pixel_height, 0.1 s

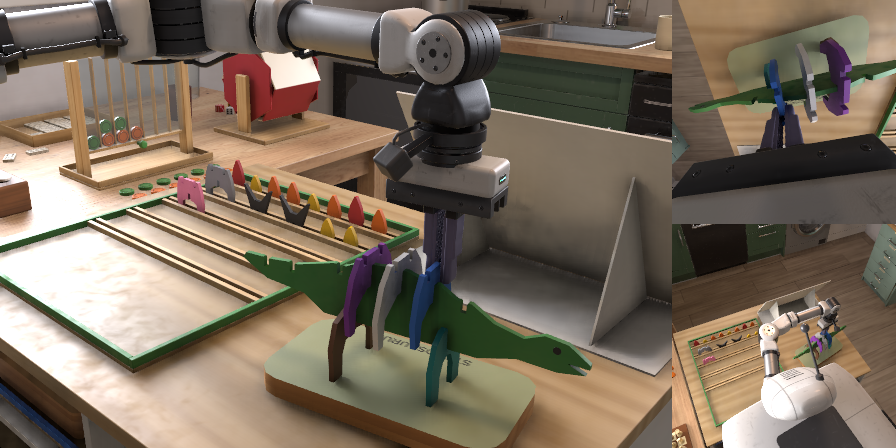R 109 333 710, 0 100 0, -85 0 52, 5. Base. Camera 487, 0 37 93, 100 0 0

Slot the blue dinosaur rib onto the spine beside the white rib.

R440272150500500500495 B500500500
